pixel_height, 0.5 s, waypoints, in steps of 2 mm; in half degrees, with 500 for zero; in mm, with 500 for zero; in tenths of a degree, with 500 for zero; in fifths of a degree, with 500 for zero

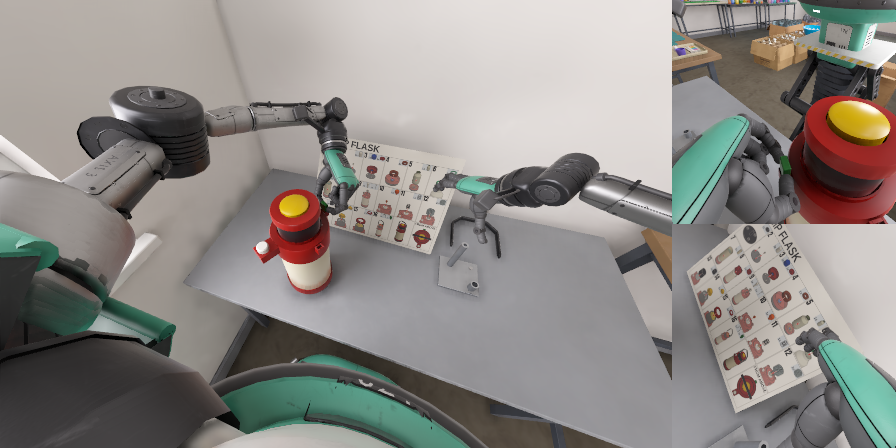R 278 418 346, 1 100 1, -30 -1 95, 96, tips 15 -36 106, 21 130 107, 4 130 108, -13 131 104, -31 124 85. L -37 390 343, -42 78 -46, -69 5 72, 6, tips 18 -32 106, 18 -61 108, 7 -45 63, -11 -43 56, -22 -42 51. Base. Head 19 48. Camera 1343, -2 79 61, 100 2 0

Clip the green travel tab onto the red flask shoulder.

R455214463t500500500m500500500r500500500l500501499 L323208480500500500494t500493497i502511495m500500499r500499499l500500500 B500500500
